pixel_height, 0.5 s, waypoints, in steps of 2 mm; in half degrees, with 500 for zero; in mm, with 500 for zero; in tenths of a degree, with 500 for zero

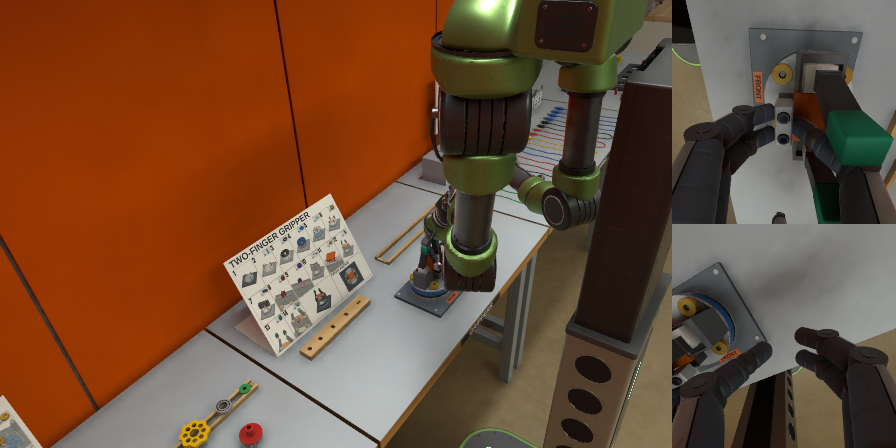R 302 931 1286, 0 100 0, 86 0 50, 20, tips 0 -19 146, 12 18 146, -12 18 147. L 204 949 1180, 3 100 2, -73 1 68, 12, tips 0 14 146, 12 -15 146, -12 -14 147. Base. Camera 1883, -6 56 83, 99 10 0

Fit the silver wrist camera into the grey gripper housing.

R465230476500500500499t500500500i500500500m500500500 L439260465500500500488t500499500i500501500m500501500 B500500500
